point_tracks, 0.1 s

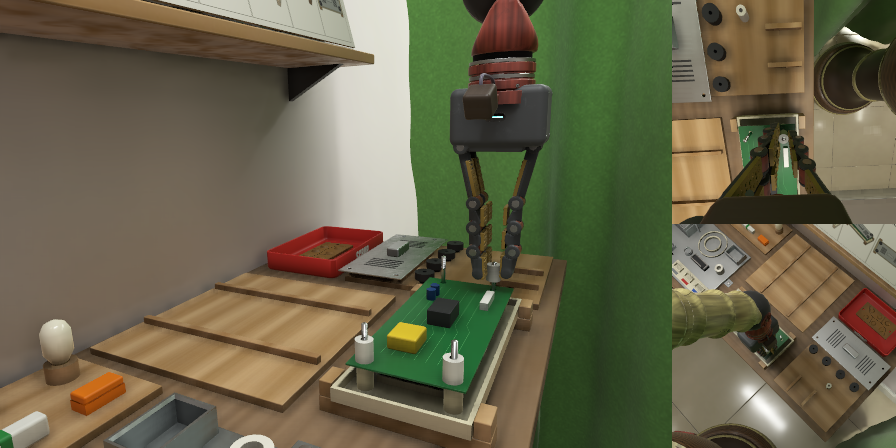R 172 37 519, 4 97 22, 88 7 -47, 12. Camera 1056, -3 -97 -22
0: (497.9, 145.5, 0.493)
1: (478.6, 255.6, 0.527)
2: (509.4, 258.8, 0.512)

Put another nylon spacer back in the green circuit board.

0: (497.8, 152.2, 0.494)
1: (480.6, 261.9, 0.527)
2: (507.1, 264.7, 0.514)
